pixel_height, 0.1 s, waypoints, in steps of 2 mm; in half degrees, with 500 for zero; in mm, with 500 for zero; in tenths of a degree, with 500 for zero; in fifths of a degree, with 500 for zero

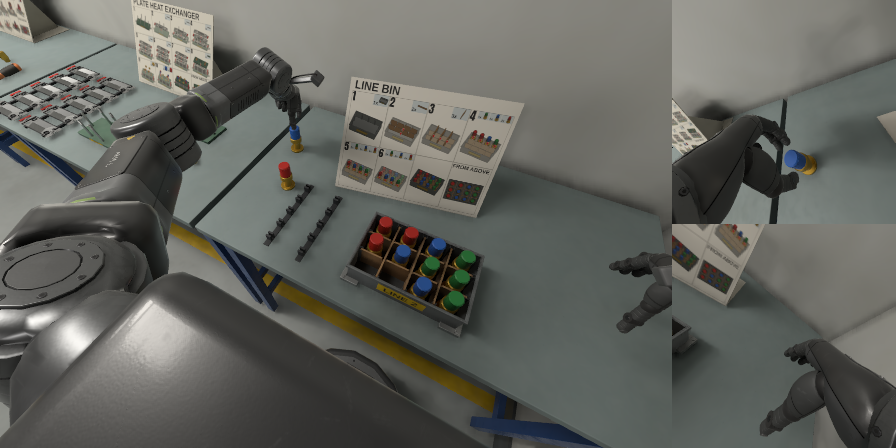R 496 451 157, 0 100 0, 46 0 89, 96, tips 15 -12 123, 21 106 124, 4 106 125, -13 107 122, -28 104 102. L -126 501 723, 1 100 -1, -2 -1 -100, 41, tips 15 -19 124, 24 -75 125, 7 -75 125, -10 -40 66, -21 -39 60. Base. Head 28 56. Camera 1476, 0 83 56, 100 0 0

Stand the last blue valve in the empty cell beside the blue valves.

R622294513500499500500 L293119483501494501500t500501500i500500500r500500500l500500500 B500500500 E499499
